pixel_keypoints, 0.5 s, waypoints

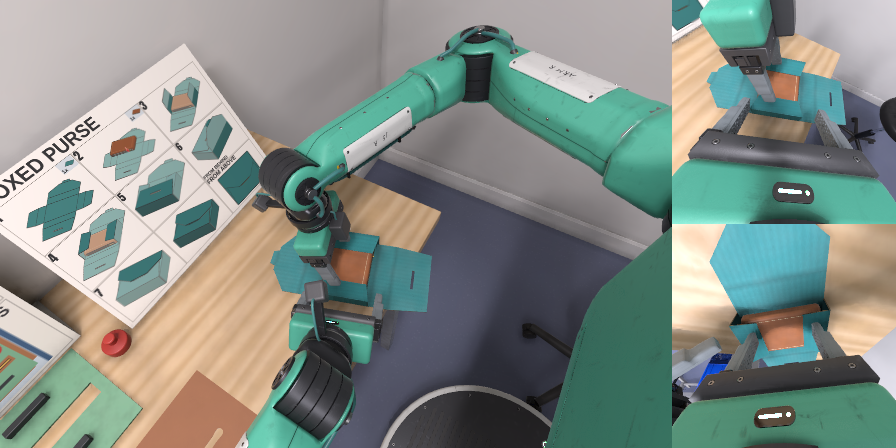R 4 59 693, 31 58 75, 20 -82 54, 80. L 13 117 624, 19 -34 92, 98 13 -15, 97. Base. Camera 645, -6 -56 -82

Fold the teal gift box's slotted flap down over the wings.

R478489503496587502507514502 L519682472560625488492607477 B500500500
